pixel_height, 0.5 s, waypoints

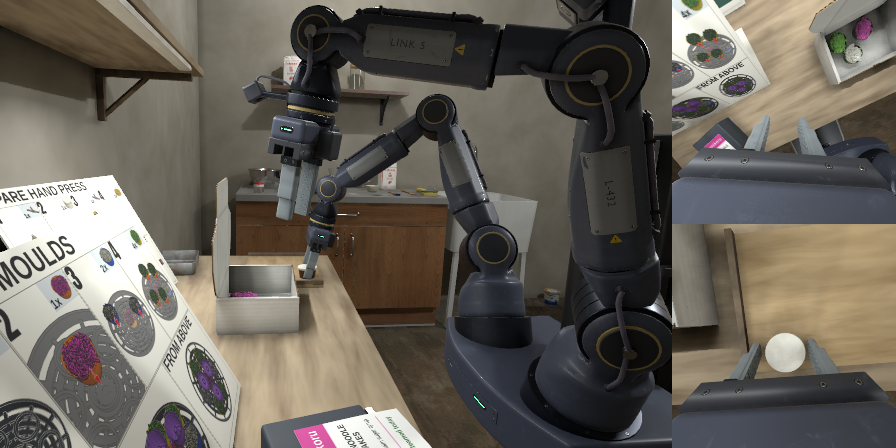R -65 318 1116, -26 97 -4, -15 0 99, 65. L -55 84 606, -15 99 7, 40 0 92, 40. Base. Camera 346, 1 17 99, 100 -3 0

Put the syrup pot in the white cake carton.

R306269029500500500492 L293207263
